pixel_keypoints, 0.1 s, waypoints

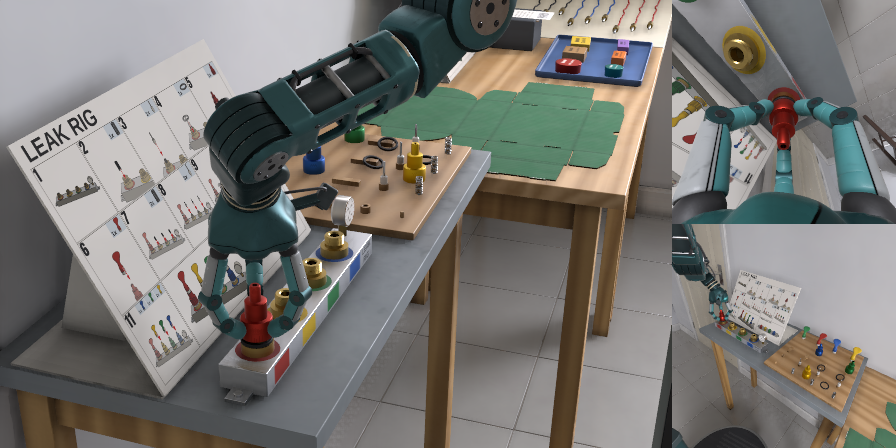R -84 101 1061, 0 90 43, 10 43 -90, 28, tips 0 -23 151, 19 11 152, -19 11 151. Base. Camera 605, 0 -90 -43

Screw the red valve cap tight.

R416485500420625495420650505t500499500i501500500m499500500 B501500500
